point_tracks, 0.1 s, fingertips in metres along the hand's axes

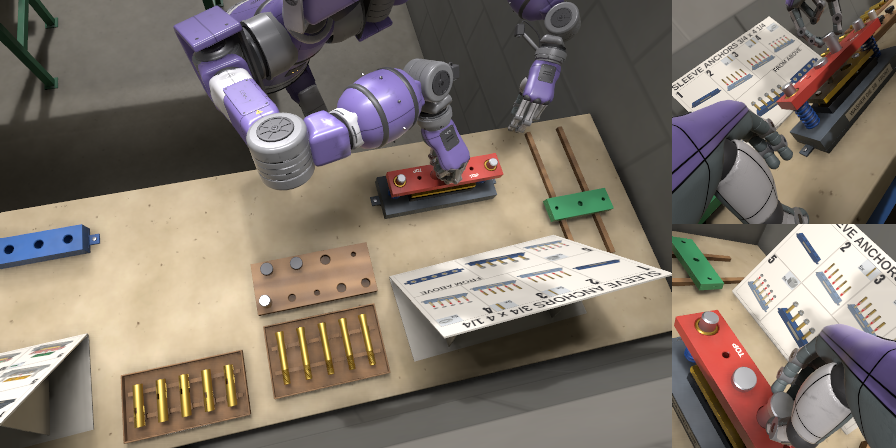R 227 -123 872, -5 31 95, 63 75 -21, 22, tips 14 29 124, 24 65 125, 6 66 125, -10 43 56. L 442 -259 989, -13 60 79, 24 -75 61, 50, tips 15 -14 124, 24 -79 125, 6 -79 125, -10 -40 66. Base. Camera 920, 4 -31 -95
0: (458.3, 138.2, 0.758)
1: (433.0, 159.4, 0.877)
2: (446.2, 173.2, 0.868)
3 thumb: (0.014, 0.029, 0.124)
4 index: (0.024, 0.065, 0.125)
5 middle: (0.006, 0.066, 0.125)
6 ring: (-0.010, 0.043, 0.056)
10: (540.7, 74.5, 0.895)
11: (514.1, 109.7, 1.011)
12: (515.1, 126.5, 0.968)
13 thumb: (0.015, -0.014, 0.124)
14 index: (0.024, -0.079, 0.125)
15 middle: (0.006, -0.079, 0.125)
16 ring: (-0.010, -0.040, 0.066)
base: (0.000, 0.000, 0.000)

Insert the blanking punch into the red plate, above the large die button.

0: (456.5, 140.9, 0.768)
1: (434.1, 163.8, 0.885)
2: (442.5, 172.8, 0.879)
3 thumb: (0.016, 0.039, 0.122)
4 index: (0.023, 0.061, 0.124)
5 middle: (0.006, 0.060, 0.123)
10: (540.7, 74.4, 0.895)
11: (514.1, 109.6, 1.011)
12: (515.0, 126.5, 0.968)
13 thumb: (0.015, -0.015, 0.124)
16 ring: (-0.010, -0.040, 0.065)
